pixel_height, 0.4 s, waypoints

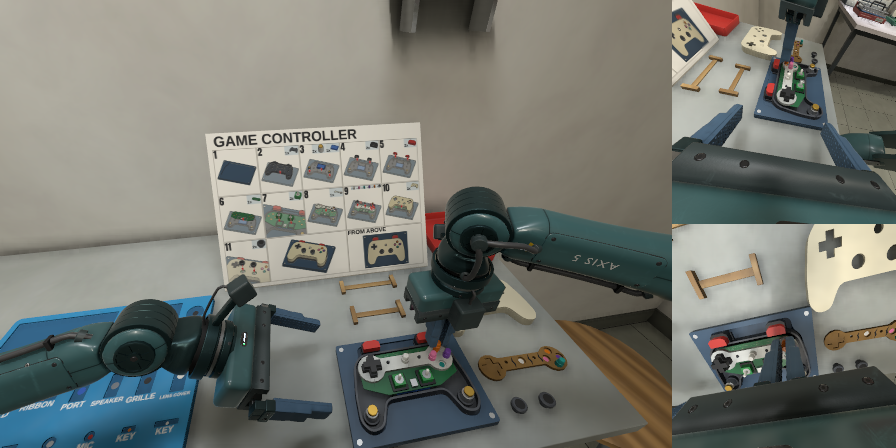R 151 395 265, 0 100 0, 98 0 18, 7. L -29 388 220, 85 50 14, 16 0 -99, 110. Base. Head 0 36. Camera 450, 0 58 81, 100 0 0

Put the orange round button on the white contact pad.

R436336054500500500498 B500500500
